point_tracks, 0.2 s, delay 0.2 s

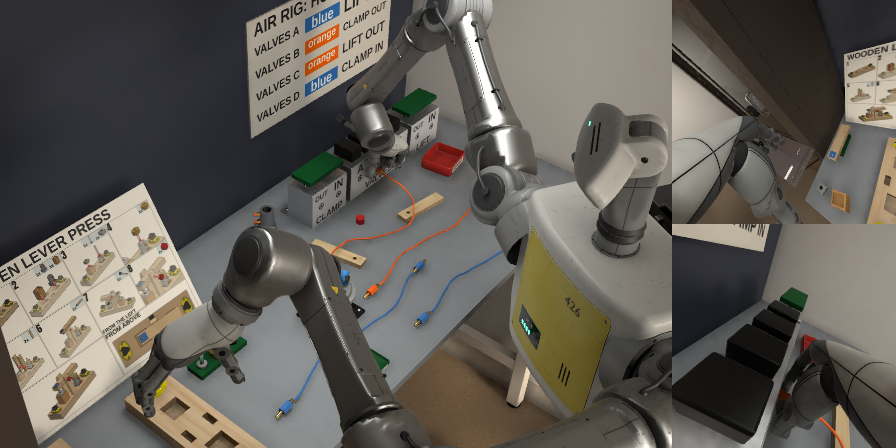R 102 -122 2068, -18 69 70, 67 -44 60, 5, tips 17 35 121, 19 63 124, 7 49 68, -11 47 60. L -193 213 1175, -2 77 64, 94 -20 27, 104, tips 9 10 133, 25 -112 135, 6 -113 135, -11 -113 131. Base. Camera 1276, 3 -77 -64
0: (389.5, 132.7, 1.984)
1: (374.8, 173.5, 2.060)
2: (381.6, 169.2, 2.076)
3: (0.017, 0.035, 0.121)
4: (0.019, 0.063, 0.124)
5: (0.007, 0.049, 0.068)
6: (-0.011, 0.047, 0.060)
10: (183.5, 319.4, 1.098)
11: (236.1, 370.3, 1.192)
12: (145.2, 393.4, 1.158)
13: (0.009, 0.010, 0.133)
14: (0.025, -0.112, 0.135)
15: (0.006, -0.113, 0.135)
16: (-0.011, -0.113, 0.131)
base: (0.000, 0.000, 0.000)

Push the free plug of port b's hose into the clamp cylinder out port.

0: (403.9, 119.4, 1.919)
1: (384.7, 164.1, 1.988)
2: (397.9, 155.4, 2.018)
3: (0.014, 0.019, 0.122)
4: (0.016, 0.080, 0.124)
5: (0.007, 0.048, 0.078)
6: (-0.011, 0.044, 0.069)
10: (183.9, 319.3, 1.097)
11: (236.6, 370.3, 1.191)
12: (145.7, 393.4, 1.157)
